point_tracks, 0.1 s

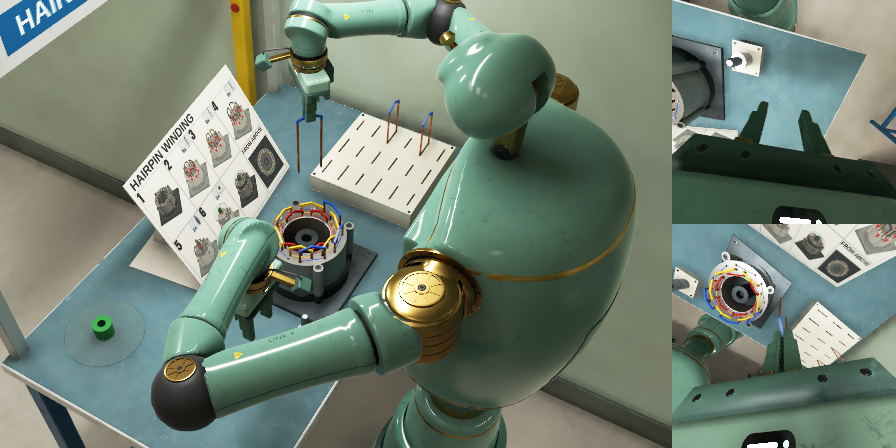R -53 -217 1535, -2 66 75, -35 -71 62, 2. L -135 169 1341, -1 67 74, -49 64 -59, 44. Base. Camera 1334, 2 -67 -74
0: (307.8, 63.2, 1.445)
1: (310.1, 116.4, 1.528)
2: (306.4, 109.4, 1.542)
10: (251.7, 278.2, 1.251)
11: (246.2, 334.7, 1.322)
12: (266.5, 308.0, 1.359)
base: (0.000, 0.000, 0.000)

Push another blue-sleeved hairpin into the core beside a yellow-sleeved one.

0: (298.9, 77.7, 1.416)
1: (301.1, 131.0, 1.500)
2: (298.8, 124.1, 1.513)
10: (251.8, 278.2, 1.251)
11: (246.4, 334.7, 1.322)
12: (266.7, 308.0, 1.359)
